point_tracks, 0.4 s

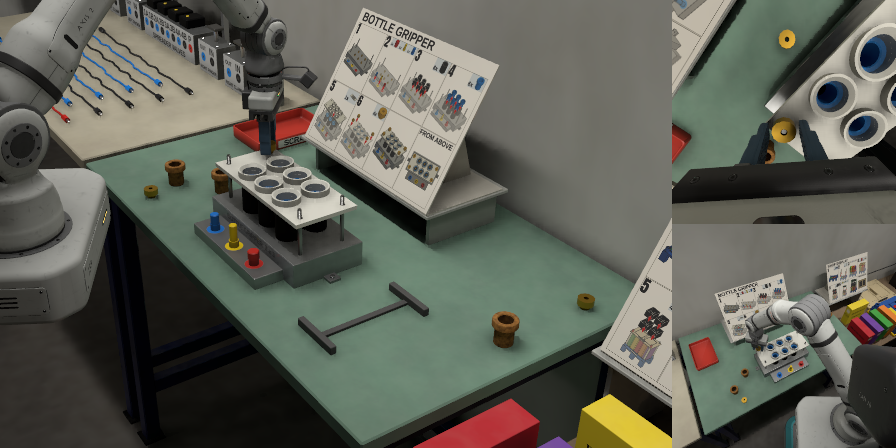R -135 -160 1818, 0 87 50, -14 49 -86, 37. Base. Camera 1731, 1 -87 -50
0: (264.9, 86.1, 1.758)
1: (270.0, 136.9, 1.842)
2: (264.2, 149.0, 1.793)
base: (0.000, 0.000, 0.000)

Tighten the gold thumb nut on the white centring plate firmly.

0: (265.0, 86.1, 1.757)
1: (264.4, 141.1, 1.824)
2: (269.9, 144.6, 1.810)
